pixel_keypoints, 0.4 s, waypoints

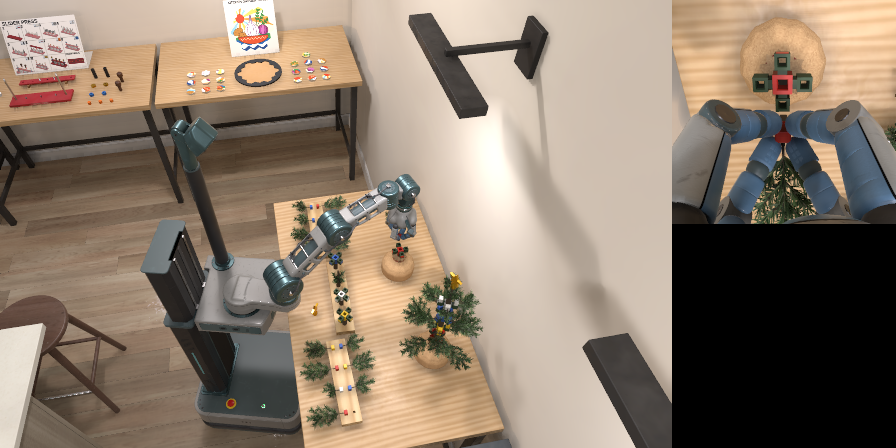R 246 39 1860, 0 63 77, -82 -44 37, 13, tips 0 -16 157, 15 0 157, 0 16 157, -17 0 158. Base. Camera 1665, -1 -63 -77

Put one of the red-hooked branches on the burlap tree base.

R565487502565519503561515501t500508496i492502496m501490495r513502494 B500500500
